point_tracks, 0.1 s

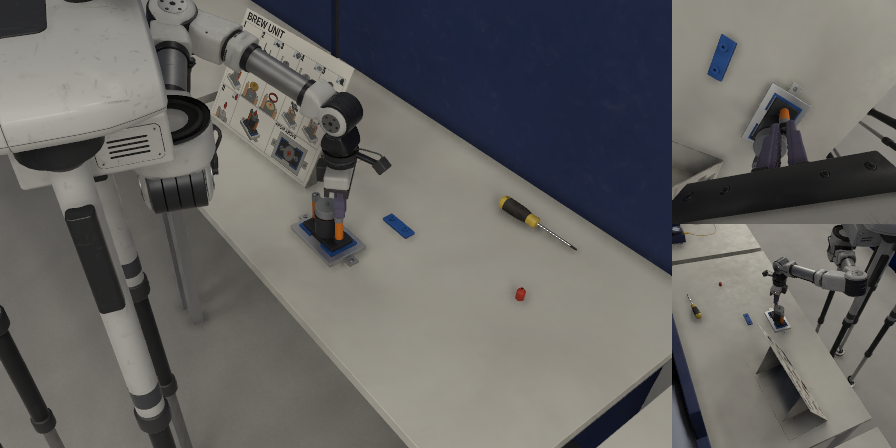R 9 -30 1353, 0 75 66, -16 65 -74, 10. Base. Camera 988, 0 -75 -66
0: (339.5, 160.2, 1.273)
1: (340.6, 203.6, 1.364)
2: (338.4, 212.9, 1.342)
base: (0.000, 0.000, 0.000)

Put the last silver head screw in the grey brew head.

0: (339.5, 161.9, 1.276)
1: (340.3, 206.6, 1.363)
2: (338.6, 213.0, 1.348)
